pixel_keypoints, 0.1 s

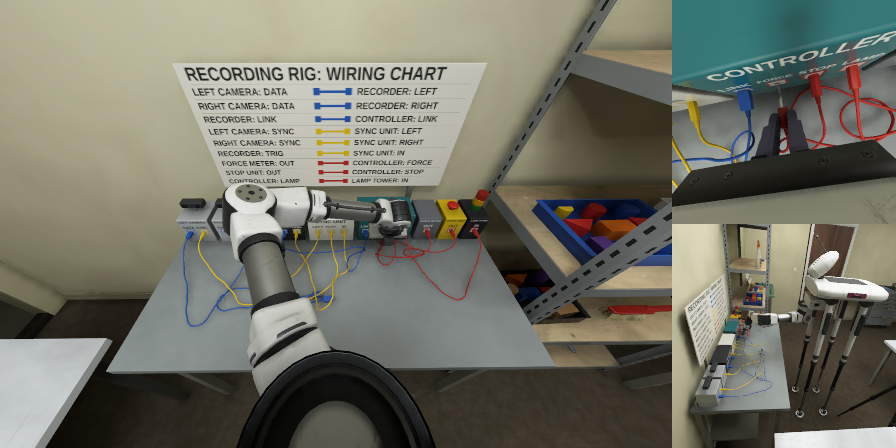R 158 55 793, -1 35 94, 100 -2 2, 12. Base. Head 0 46. Camera 672, 0 -70 -72

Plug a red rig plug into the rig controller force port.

R551504504541521504546521504 B500500500 E501500
